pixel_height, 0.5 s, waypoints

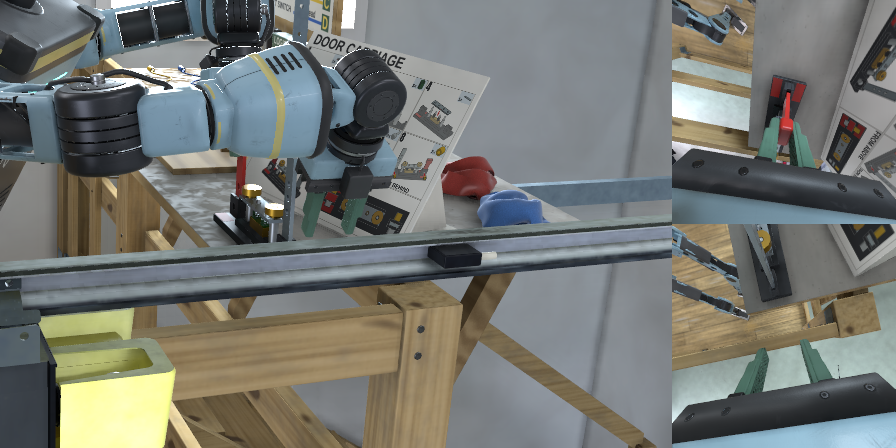R 26 447 1358, -15 93 34, 91 0 41, 45. L -108 435 1652, 11 96 -24, 91 0 41, 15. Base. Camera 555, 2 31 95, 100 -8 0

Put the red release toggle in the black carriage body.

R328223108 L242149119500500500485 B500500500
